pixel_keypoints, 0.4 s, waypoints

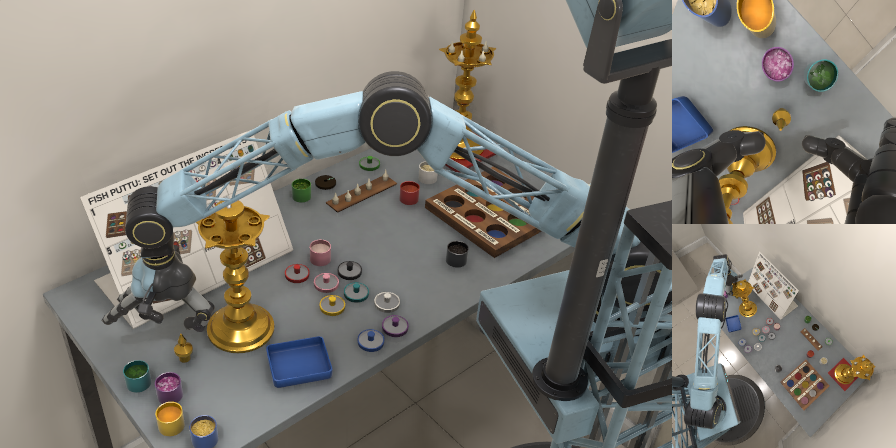R -319 195 1623, 2 75 67, -97 -15 20, 44, tips 0 -35 158, 30 125 157, 0 32 160, -30 122 160. Base. Camera 1284, 0 -78 -63

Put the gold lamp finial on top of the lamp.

R333587508358654508327645509t500500500i500500500m500501500r500504496 B500500500
